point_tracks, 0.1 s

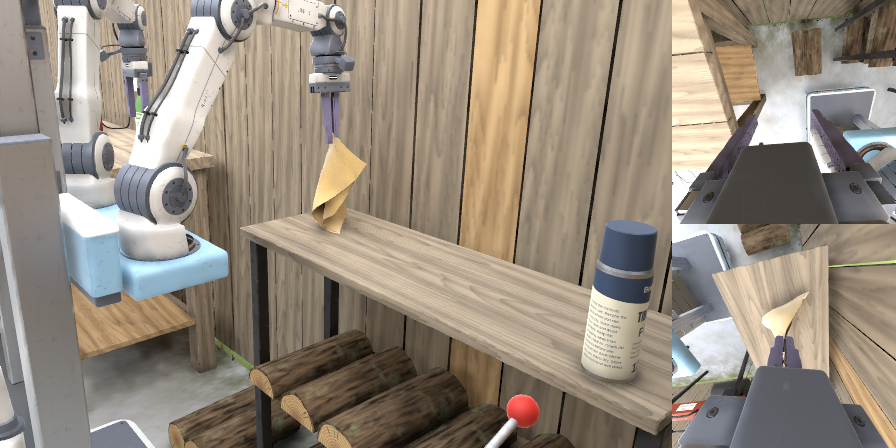R -9 -189 1318, 4 98 19, 92 -11 37, 3. L -527 -294 1607, -1 95 30, 64 24 -73, 80. Camera 421, 1 -95 -30
0: (328.6, 80.9, 1.295)
1: (326.2, 137.2, 1.314)
2: (335.9, 136.6, 1.322)
10: (134.0, 67.0, 1.571)
11: (145.7, 115.2, 1.571)
12: (130.7, 111.3, 1.644)

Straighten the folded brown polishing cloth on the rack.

0: (326.7, 72.6, 1.290)
1: (322.1, 129.2, 1.305)
2: (333.7, 129.0, 1.309)
10: (134.0, 67.0, 1.571)
11: (145.7, 115.3, 1.571)
12: (130.7, 111.3, 1.644)
